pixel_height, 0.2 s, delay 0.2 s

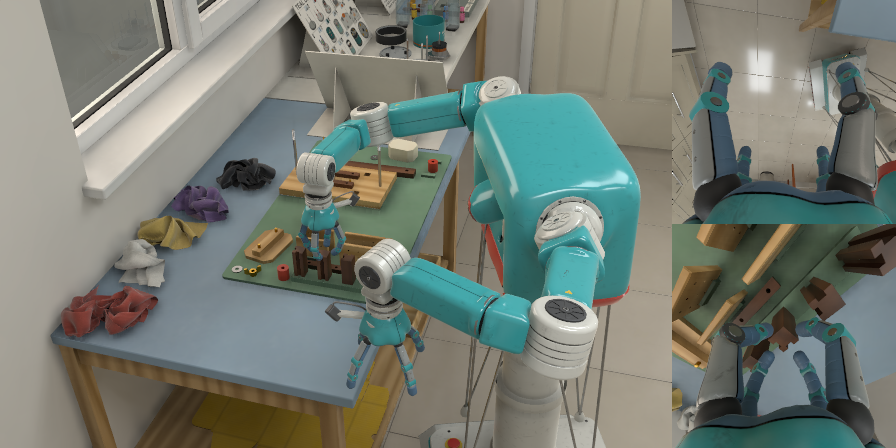R -95 1118 1523, 0 100 0, -32 0 -95, 36, tips 0 -25 123, 26 0 123, 0 25 123, -25 0 123. L 29 1005 1024, 0 100 0, -54 0 84, 126, tips 0 73 123, 73 0 123, 0 -73 123, -73 0 123. Base. Camera 1224, -3 57 82, 100 6 0

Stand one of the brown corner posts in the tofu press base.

R322250101500500500490t500505499i494500499m500492498r508500498 B500500500
